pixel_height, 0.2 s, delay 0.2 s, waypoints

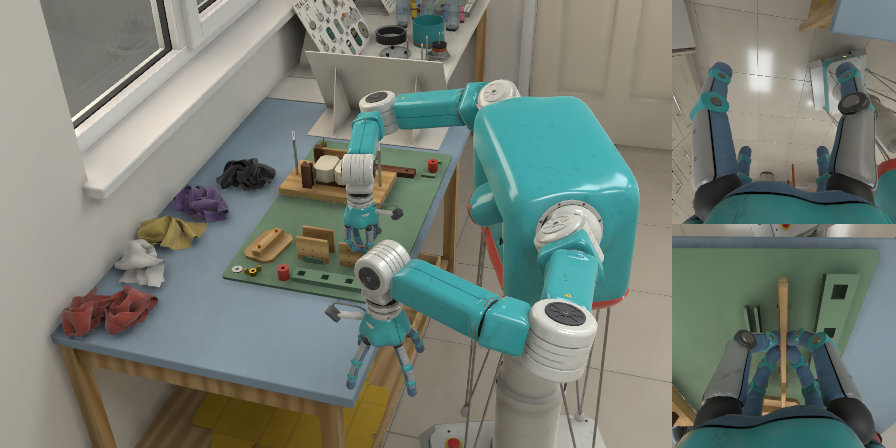R -3 1148 1565, 0 100 0, -90 0 -44, 9, tips 0 -12 122, 10 0 123, 0 11 123, -12 0 122. L 28 1007 1024, 0 100 0, -54 0 84, 126, tips 0 73 123, 73 0 123, 0 -73 123, -73 0 123. Base. Camera 1224, -3 57 82, 100 6 0

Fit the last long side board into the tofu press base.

R362244082500500500491t500514492i480500487m500479487r520500487 L385363218500500500500 B500500500
